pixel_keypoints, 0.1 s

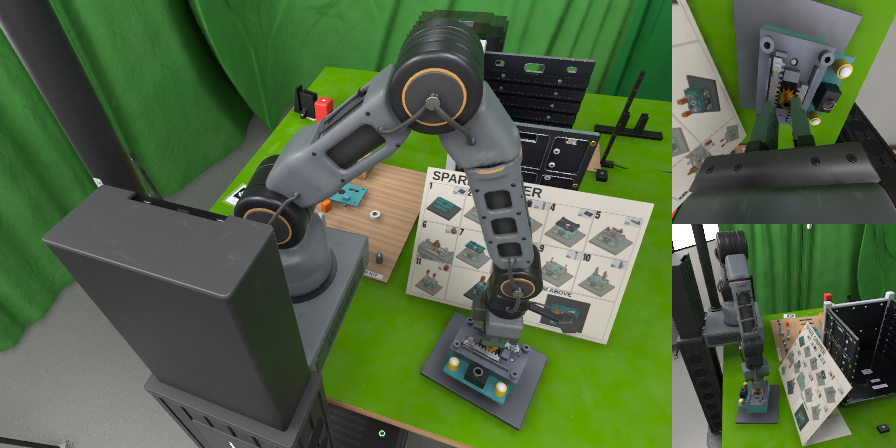R 289 202 794, 7 70 71, -22 71 -67, 19. Base. Camera 851, -7 -70 -71

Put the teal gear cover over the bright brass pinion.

R661564489648601507648654473 B500500500
